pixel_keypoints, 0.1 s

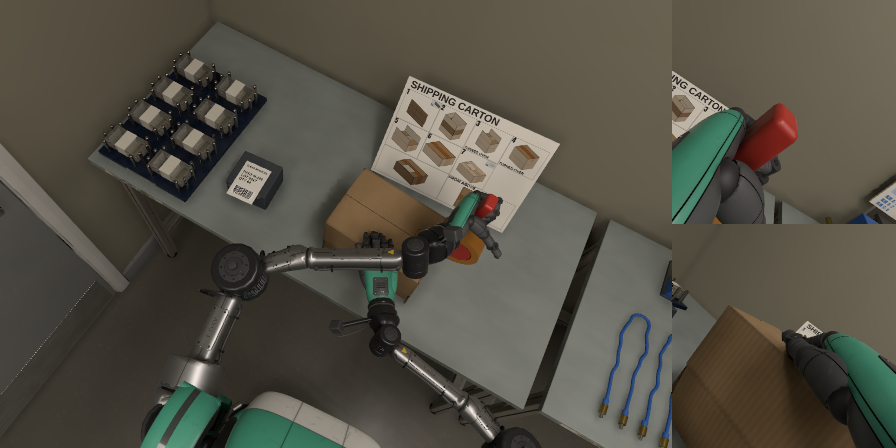R 77 90 1229, -7 -28 96, 3 -96 -28, 2, tips 44 97 90, 23 112 122, 5 115 124, -12 111 121, -32 103 103. L 342 -18 1003, 97 12 22, -4 94 -33, 48, tips -20 24 108, 21 -40 65, 4 -37 66, -8 -32 63, -22 -76 102. Base. Camera 2122, 8 -42 -91

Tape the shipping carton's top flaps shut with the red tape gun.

R538582507531560506531552508t501501500i498491503m498488503r498492502l500503498 L616474505673510502670459505t502500501i499497499m500500498r500500498l500500500 B500500500
